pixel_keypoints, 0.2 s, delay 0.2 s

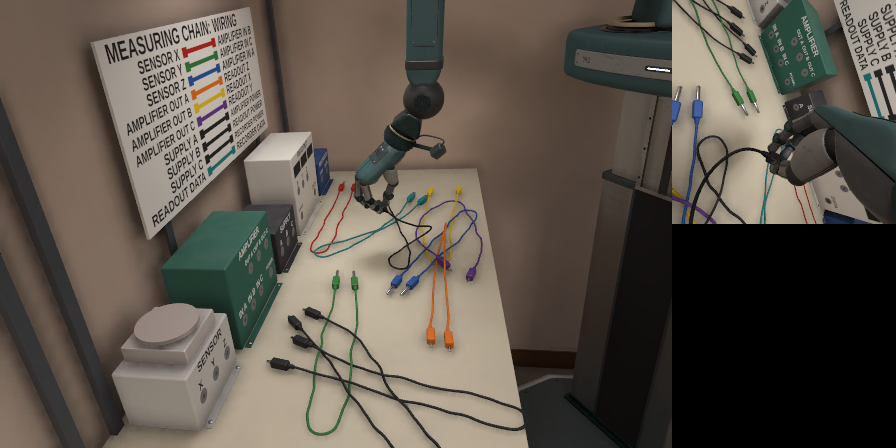R 92 -43 1065, 16 72 68, -95 29 -8, 7, tips 13 34 124, 29 53 124, 7 59 125. Base. Camera 567, -9 -89 -44

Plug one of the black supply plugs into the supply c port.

R561400524566476506556476510t508534483i491486493m499484491 B500500500
